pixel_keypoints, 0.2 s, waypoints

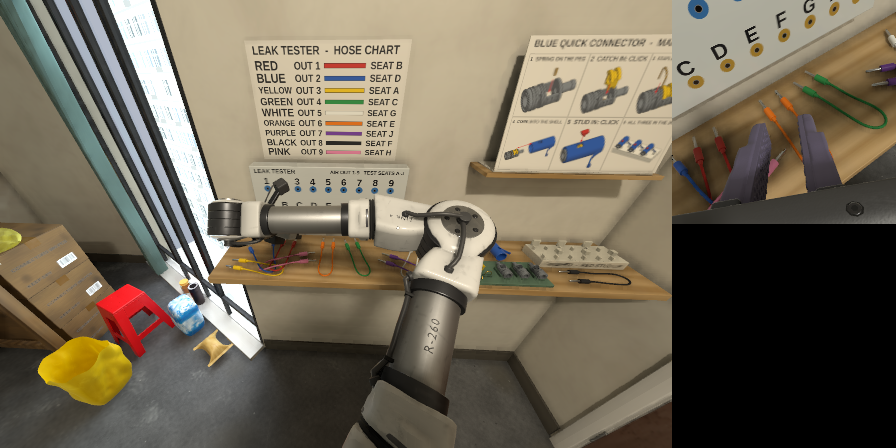R -90 3 592, 43 4 90, 88 22 -43, 23. Base. Camera 1365, 0 -84 -54

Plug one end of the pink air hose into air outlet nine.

R418494570451504543460512533 B500500500
